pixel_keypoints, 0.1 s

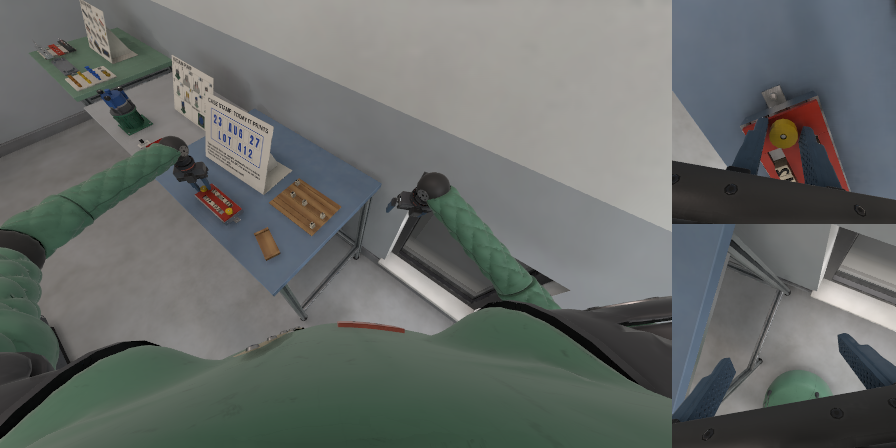R 255 -47 842, -11 27 96, 99 14 7, 110. L -580 -159 978, 0 52 85, 97 -20 13, 34. Base. Camera 799, 0 -52 -85

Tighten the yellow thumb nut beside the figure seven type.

R581462500550476500583484500 L352414500374440506361449494 B500500500
